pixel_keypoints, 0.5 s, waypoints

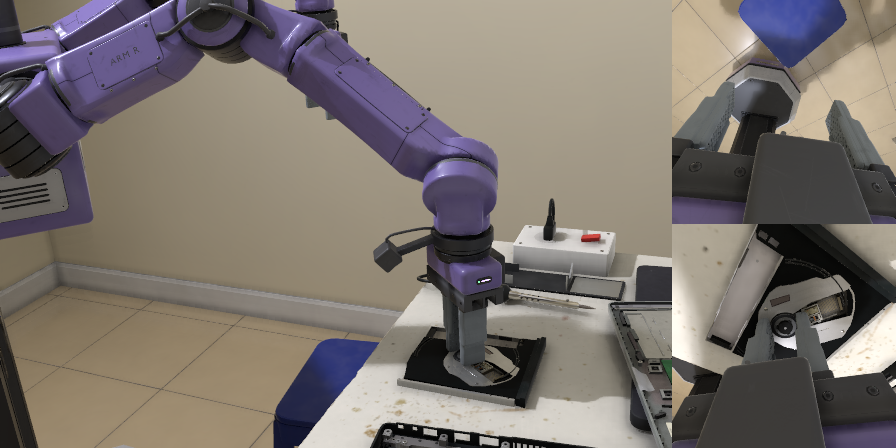R 153 145 913, 9 93 37, 33 32 -89, 25. L -20 -197 1276, 8 93 36, 33 32 -89, 94. Camera 1252, -8 -93 -36

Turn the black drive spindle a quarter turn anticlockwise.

R626542499620669497636692501 L480212500
